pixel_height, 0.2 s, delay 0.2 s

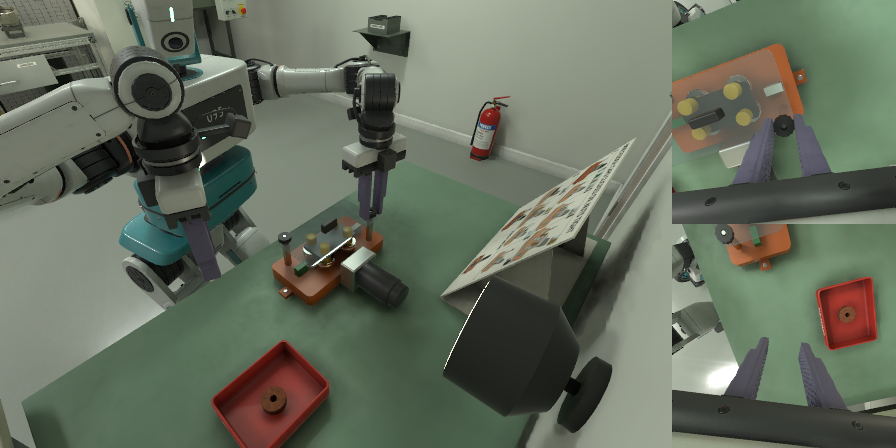R -196 366 360, -1 100 0, 39 0 -92, 41. L 74 458 601, 0 100 -1, 81 0 59, 27. Base. Camera 575, -1 64 77, 100 1 0

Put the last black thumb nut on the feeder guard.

R208259209 L370210117500503500515 B500500500
